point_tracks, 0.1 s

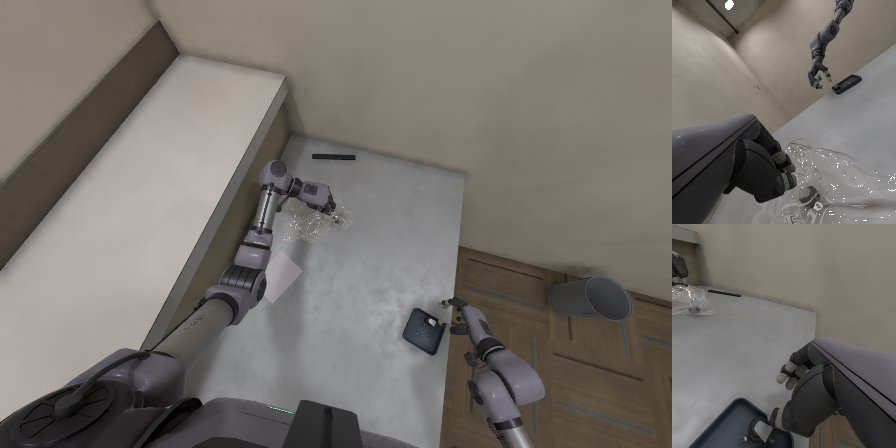R 330 276 687, -40 19 90, 31 -89 33, 33, tips 15 23 125, 23 71 125, 5 71 125, -11 40 66, -27 38 60. L -25 -42 787, 40 41 82, -89 -3 45, 0, tips 15 -35 124, 21 -49 125, 5 -46 125, -12 -43 56, -28 -40 51. Base. Camera 810, 0 -36 -93
0: (481.0, 320.8, 0.580)
1: (441.2, 321.9, 0.679)
2: (443.8, 304.2, 0.696)
3: (0.015, 0.023, 0.125)
4: (0.023, 0.071, 0.125)
5: (0.005, 0.071, 0.125)
6: (-0.011, 0.040, 0.066)
7: (-0.027, 0.038, 0.060)
10: (311.2, 193.4, 0.689)
11: (325.4, 211.0, 0.792)
12: (330.4, 211.1, 0.783)
13: (0.015, -0.035, 0.124)
14: (0.021, -0.049, 0.125)
15: (0.005, -0.046, 0.125)
16: (-0.012, -0.043, 0.056)
17: (-0.028, -0.040, 0.051)
base: (0.000, 0.000, 0.000)

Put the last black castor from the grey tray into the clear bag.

0: (478.8, 323.8, 0.581)
1: (439.4, 324.1, 0.680)
2: (442.3, 306.4, 0.697)
4: (0.022, 0.071, 0.125)
10: (311.2, 193.4, 0.689)
11: (325.4, 211.0, 0.792)
12: (330.4, 211.0, 0.783)
13: (0.017, -0.054, 0.118)
14: (0.020, -0.039, 0.121)
15: (0.005, -0.039, 0.121)
17: (-0.027, -0.039, 0.051)
